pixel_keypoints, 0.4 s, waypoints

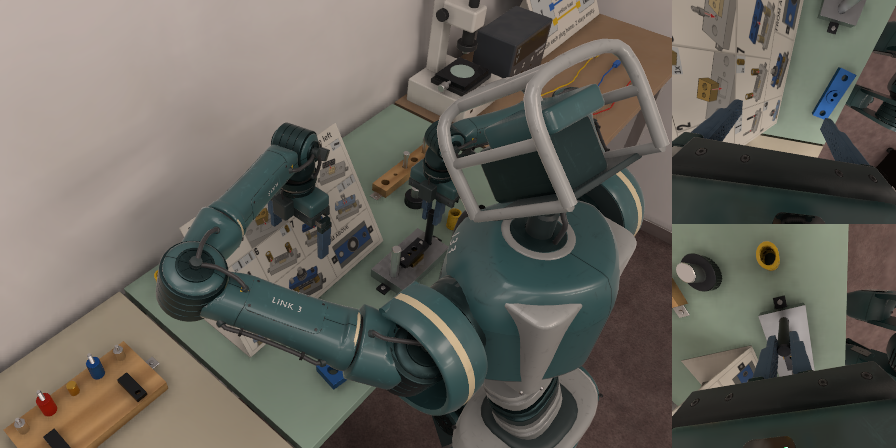R 209 -17 1367, -1 71 71, 75 47 -47, 17. L -68 20 1154, -1 70 71, 74 49 -47, 110. Base. Camera 1066, 1 -70 -71

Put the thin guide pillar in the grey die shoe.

R600434510589492506597499512 L460442500 B500500500
